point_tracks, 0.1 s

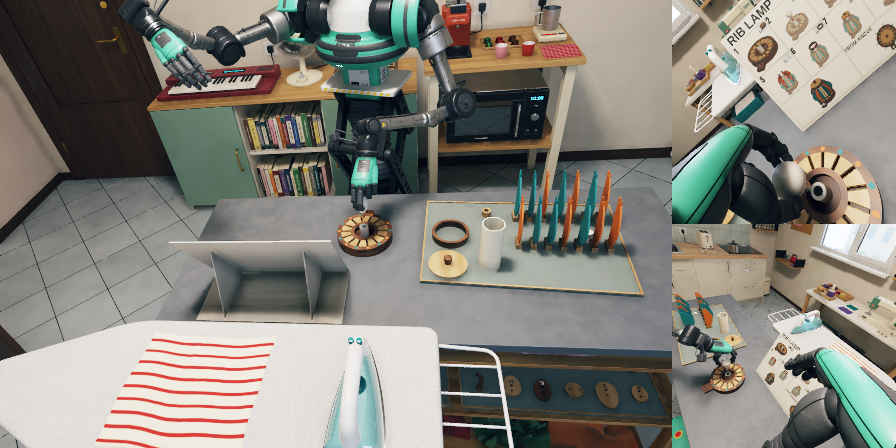R -363 -405 1230, 50 53 68, 45 52 -73, 96, tips 15 -12 123, 21 106 124, 4 106 125, -13 107 122, -28 104 102. L 77 -68 1381, 11 76 64, 24 -64 73, 38, tips 15 -19 124, 24 -72 125, 6 -72 125, -10 -43 56, -22 -42 51. Base. Camera 1764, -13 -76 -63
0: (166.5, 36.0, 1.148)
1: (195.1, 66.4, 1.272)
2: (205.1, 78.5, 1.188)
3: (0.015, -0.012, 0.123)
4: (0.021, 0.106, 0.124)
5: (0.004, 0.106, 0.125)
6: (-0.013, 0.107, 0.122)
7: (-0.028, 0.104, 0.102)
10: (357.1, 167.2, 1.304)
11: (362.3, 194.9, 1.402)
12: (358.6, 206.5, 1.360)
13: (0.015, -0.019, 0.124)
14: (0.024, -0.072, 0.125)
15: (0.006, -0.072, 0.125)
16: (-0.010, -0.043, 0.056)
17: (-0.022, -0.042, 0.051)
base: (0.000, 0.000, 0.000)

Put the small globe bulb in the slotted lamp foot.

0: (166.4, 36.0, 1.148)
1: (195.1, 66.4, 1.272)
2: (205.1, 78.5, 1.188)
10: (355.5, 170.5, 1.313)
11: (359.4, 199.4, 1.405)
12: (357.9, 208.1, 1.373)
13: (0.016, -0.033, 0.121)
14: (0.023, -0.065, 0.124)
15: (0.006, -0.066, 0.124)
16: (-0.010, -0.044, 0.055)
